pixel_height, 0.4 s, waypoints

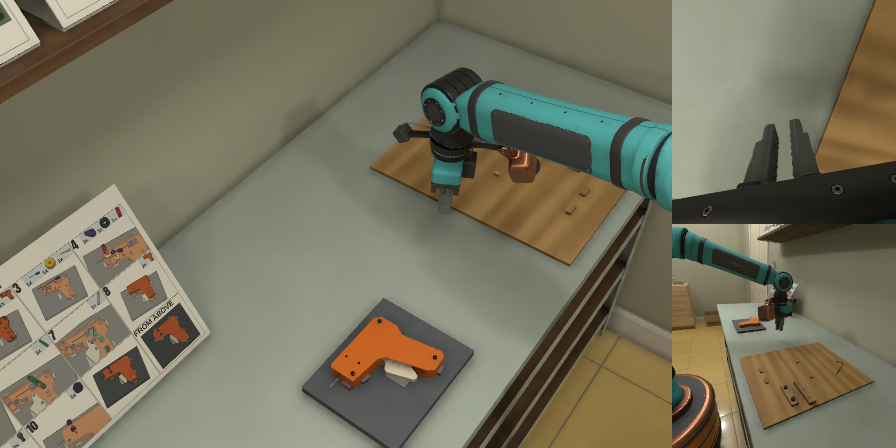R 158 968 963, 0 100 0, 21 0 98, 14. Camera 1060, -3 73 69, 100 4 0

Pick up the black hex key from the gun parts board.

R448134090500499500500
